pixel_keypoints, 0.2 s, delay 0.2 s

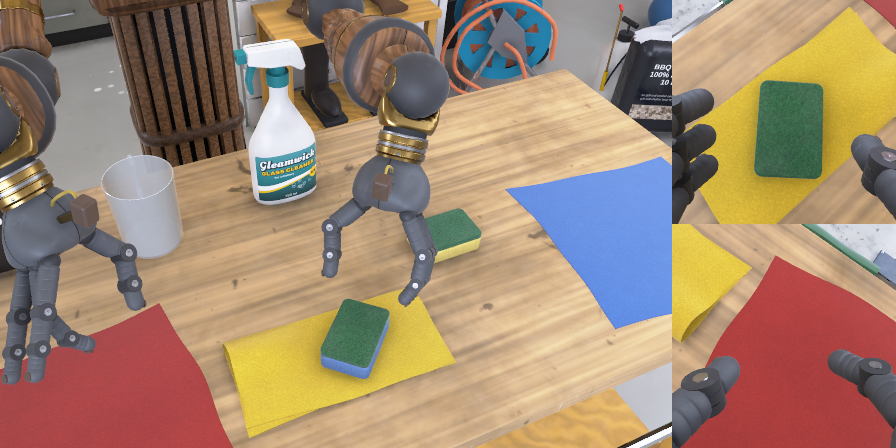R -241 98 688, 44 85 29, -46 49 -74, 54, tips 0 -37 145, 23 103 129, 0 35 147, -23 103 129. L 42 64 791, -22 97 14, -93 -25 26, 84, tips 0 52 144, 23 -50 147, 0 -50 147, -23 -50 147. Camera 706, 0 -72 -69

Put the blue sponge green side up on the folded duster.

R208493500299605502245672497t500500500i500500500m500500500r500500500 L606338507540465508625499507t500500500i500500500m500500500r500500500
